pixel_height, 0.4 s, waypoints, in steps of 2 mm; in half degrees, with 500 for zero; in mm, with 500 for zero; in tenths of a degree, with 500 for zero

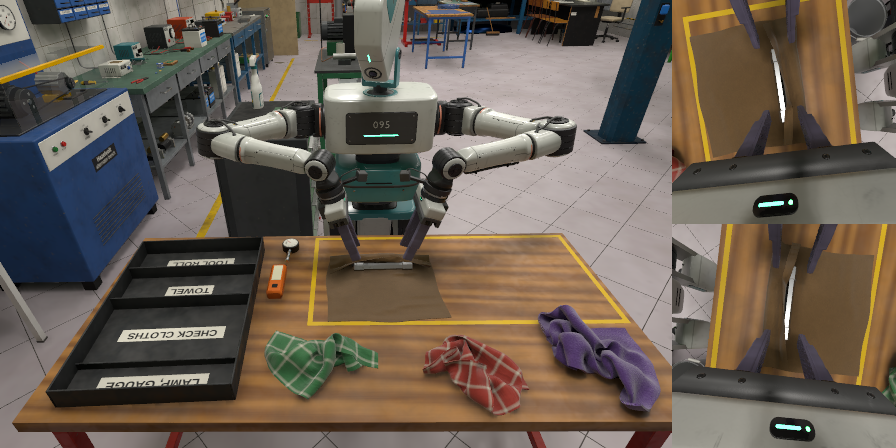R 35 647 900, 32 95 -1, -1 0 -100, 51. L 175 648 899, -31 95 0, 0 0 100, 50. Base. Camera 1535, -1 53 85, 100 2 0

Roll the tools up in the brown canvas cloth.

R355253435500500497500 L403253434500500503500 B500500500
